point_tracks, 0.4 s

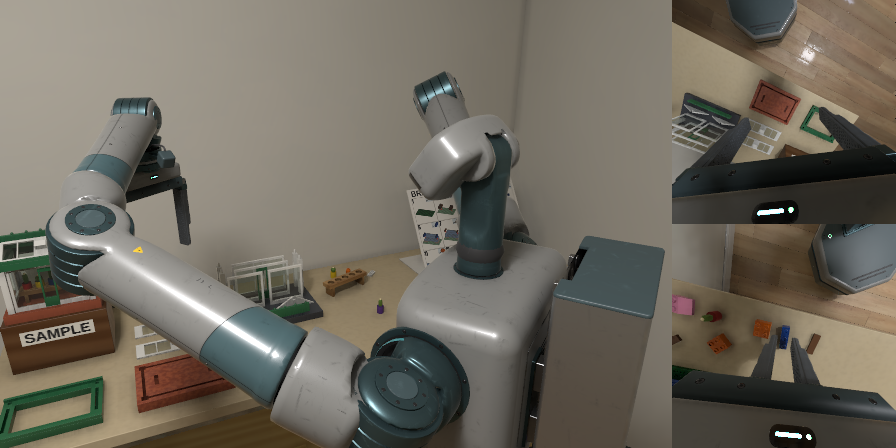R 405 217 1413, 2 94 34, -89 18 -43, 26. L -352 51 1022, 2 94 35, -55 30 -78, 128. Base. Camera 1561, -2 -94 -35
0: (486.8, 262.5, 1.371)
1: (489.7, 300.6, 1.422)
2: (476.9, 304.7, 1.403)
10: (147.2, 190.6, 0.980)
11: (123.7, 262.5, 0.964)
12: (185.6, 236.9, 1.079)
base: (0.000, 0.000, 0.000)

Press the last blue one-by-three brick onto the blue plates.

0: (486.7, 264.3, 1.372)
1: (489.5, 302.3, 1.424)
2: (476.8, 306.4, 1.404)
10: (147.3, 190.6, 0.979)
11: (123.7, 262.5, 0.964)
12: (185.6, 236.9, 1.078)
